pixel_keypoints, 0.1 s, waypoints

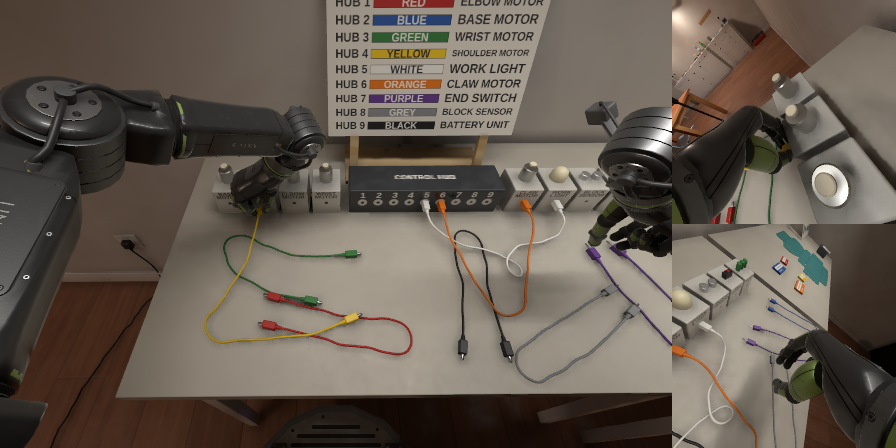R 430 24 497, 0 59 81, 100 1 0, 22, tips 15 28 124, 24 65 125, 6 66 125, -10 41 66, -21 39 59. L -161 -34 671, -1 62 78, 100 -1 2, 7, tips 15 -37 124, 24 -58 125, 6 -59 125, -10 -43 56, -22 -42 50. Base. Head 0 52. Camera 550, 0 -62 -79

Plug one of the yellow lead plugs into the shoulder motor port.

R835443503755521502785521502t500500501i500500500m500501501r500500500l501500500 L413405506429469506419470507t505473487i497514494m500515493r500500500l500500500 B500500500 E498499
